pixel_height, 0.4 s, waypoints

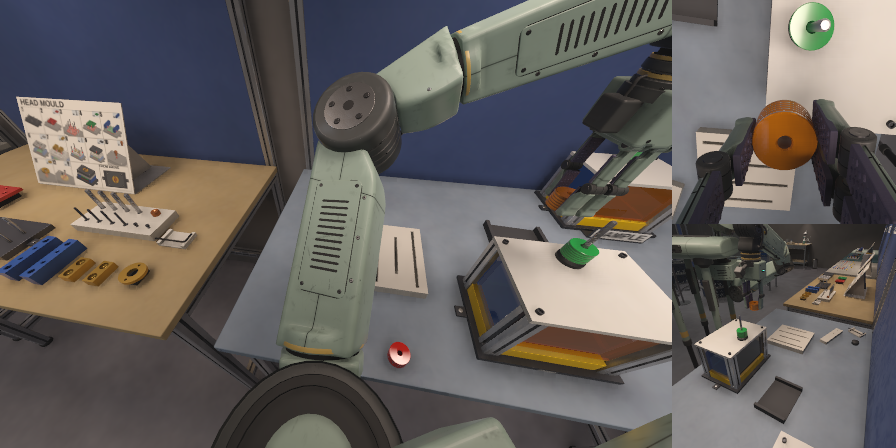R 358 210 275, 0 100 -1, -8 -1 -100, 38. Base. Camera 501, 0 70 71, 100 0 0

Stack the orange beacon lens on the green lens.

R634205297501515499488 B500500500
